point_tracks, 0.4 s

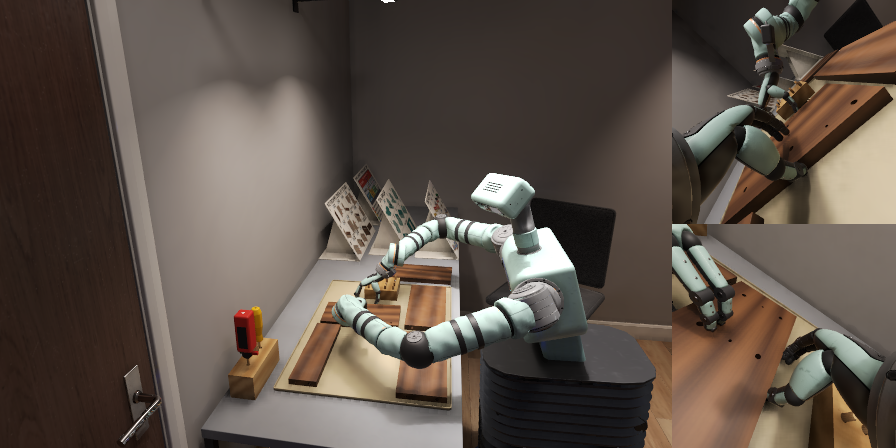R 114 282 1724, -1 100 6, -95 -3 30, 45, tips 8 13 103, 15 70 105, 3 70 106. L 89 312 1607, 17 72 68, -15 70 -70, 45, tips 13 -10 105, 18 -68 105, 3 -68 105. Base. Camera 821, -4 -95 -31
0: (367.5, 268.6, 1.717)
1: (375.9, 302.7, 1.714)
2: (358.3, 301.3, 1.733)
3: (0.008, 0.013, 0.103)
4: (0.015, 0.070, 0.105)
5: (0.003, 0.070, 0.106)
10: (356.8, 294.6, 1.526)
11: (360.6, 325.1, 1.584)
12: (362.8, 308.7, 1.630)
13: (0.013, -0.010, 0.105)
14: (0.018, -0.068, 0.105)
15: (0.003, -0.068, 0.105)
base: (0.000, 0.000, 0.000)

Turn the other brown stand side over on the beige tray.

0: (367.6, 269.1, 1.713)
1: (376.3, 303.3, 1.710)
2: (358.0, 301.9, 1.729)
3: (0.013, 0.010, 0.104)
4: (0.018, 0.069, 0.105)
10: (357.4, 293.9, 1.529)
11: (361.5, 322.2, 1.593)
12: (363.2, 309.6, 1.628)
13: (0.015, -0.030, 0.102)
15: (0.004, -0.068, 0.105)
